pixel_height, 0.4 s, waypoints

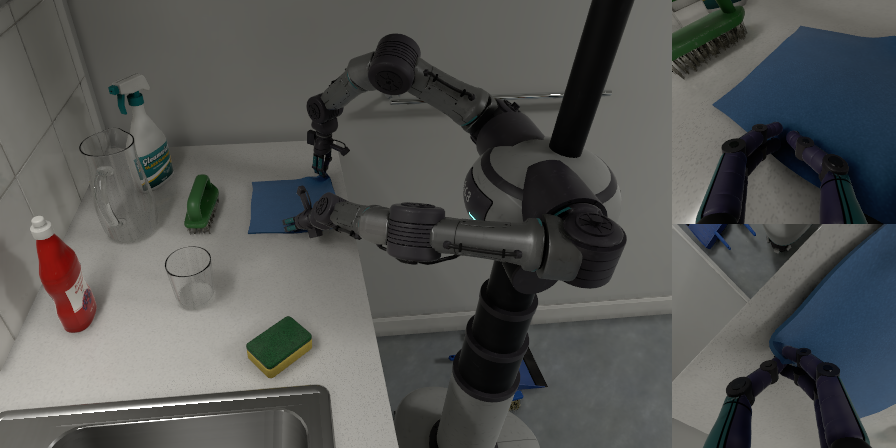R -28 678 1052, -4 100 3, -52 1 -86, 0, tips 0 -3 96, 8 4 97, -8 0 95. L -92 700 879, -55 62 57, 79 17 58, 3, tips 0 8 96, 8 -7 96, -8 -7 97. Camera 715, 0 62 78, 100 -1 0

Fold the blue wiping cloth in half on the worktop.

R320176022493514497500t500508496i500492497m500498499 L291223015500500500501t500500500i500500500m500498501
